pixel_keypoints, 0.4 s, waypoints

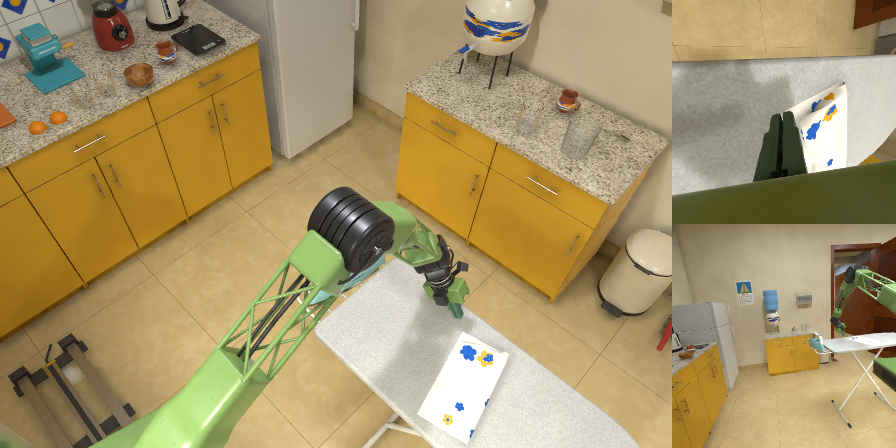R 348 263 1487, 43 76 48, 71 3 -70, 2. Base. Camera 2231, 0 -64 -77

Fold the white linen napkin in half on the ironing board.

R597616497614662489627661475 B500500500
